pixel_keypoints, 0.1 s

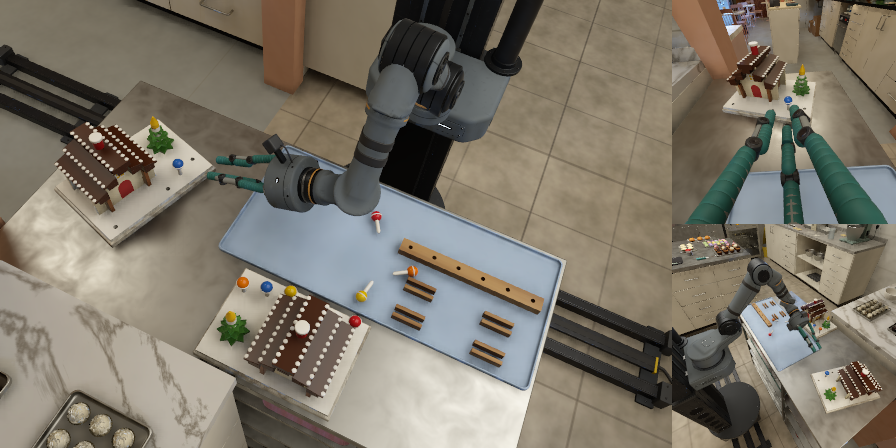R -221 -101 1084, -86 -16 48, 15 -99 -6, 27. Base. Camera 1008, 8 -52 -85

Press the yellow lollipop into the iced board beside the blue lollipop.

R438433488388443491392408497 B500500500
